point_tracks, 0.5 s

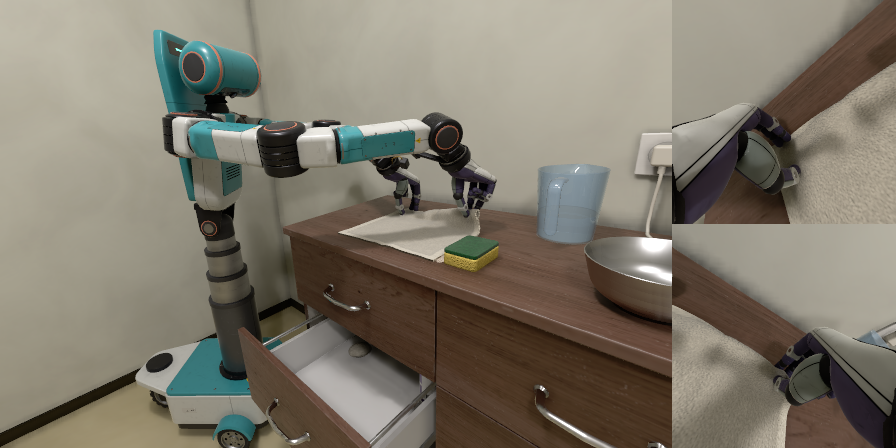R 317 -30 782, 10 95 30, 89 -22 40, 1, tips 16 41 121, 24 58 122, 6 57 122, -8 28 64, -17 31 57. L 211 -46 959, 9 95 30, -77 25 -58, 37, tips 15 -22 122, 23 -73 123, 6 -74 123, -8 -31 78, -18 -33 70. Camera 1097, -8 -95 -30
0: (469.0, 159.9, 0.746)
1: (464.3, 211.3, 0.778)
2: (470.8, 209.6, 0.786)
3: (0.016, 0.041, 0.121)
4: (0.024, 0.058, 0.122)
5: (0.006, 0.057, 0.122)
6: (-0.008, 0.028, 0.064)
7: (-0.017, 0.031, 0.057)
10: (406.2, 166.4, 0.924)
11: (400.8, 209.6, 0.943)
12: (413.2, 205.3, 0.976)
13: (0.015, -0.022, 0.122)
14: (0.023, -0.073, 0.123)
15: (0.006, -0.074, 0.123)
16: (-0.008, -0.031, 0.078)
17: (-0.018, -0.033, 0.070)

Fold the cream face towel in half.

0: (469.1, 160.0, 0.746)
1: (464.6, 211.4, 0.778)
2: (470.7, 209.7, 0.786)
3: (0.016, 0.050, 0.118)
4: (0.023, 0.052, 0.120)
5: (0.006, 0.052, 0.120)
6: (-0.009, 0.028, 0.063)
7: (-0.016, 0.031, 0.058)
10: (404.5, 167.7, 0.919)
11: (401.8, 210.1, 0.946)
12: (408.7, 207.7, 0.964)
13: (0.017, -0.038, 0.118)
14: (0.023, -0.063, 0.122)
15: (0.006, -0.064, 0.121)
16: (-0.008, -0.030, 0.072)
17: (-0.016, -0.031, 0.062)
